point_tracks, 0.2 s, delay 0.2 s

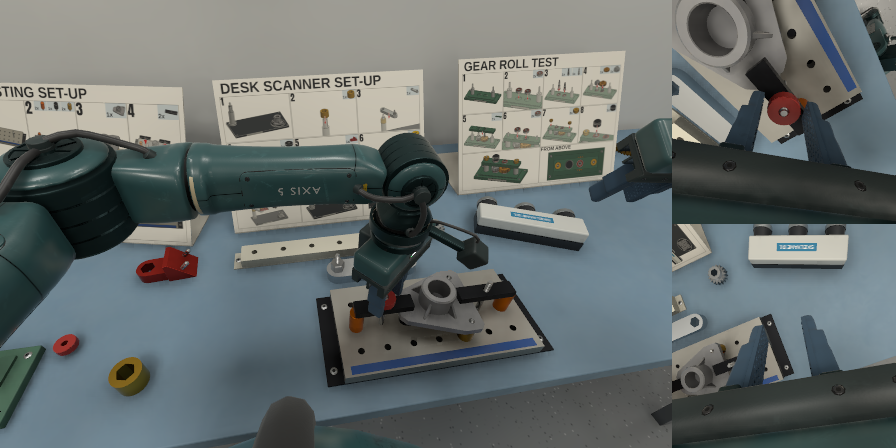R 357 -41 414, 1 31 95, 100 1 -1, 34. L 71 103 465, -1 74 67, -65 51 -57, 38. Base. Camera 482, 0 -74 -67
0: (723.4, 137.6, 0.300)
1: (595.6, 190.0, 0.414)
2: (638.6, 190.5, 0.414)
10: (396.5, 234.9, 0.385)
11: (373.2, 308.9, 0.449)
12: (396.3, 282.9, 0.482)
base: (0.000, 0.000, 0.000)

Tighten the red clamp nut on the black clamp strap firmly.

0: (723.4, 137.7, 0.300)
1: (595.6, 190.1, 0.414)
2: (638.6, 190.5, 0.414)
10: (395.5, 235.0, 0.385)
11: (391.3, 313.3, 0.444)
12: (379.7, 279.4, 0.486)
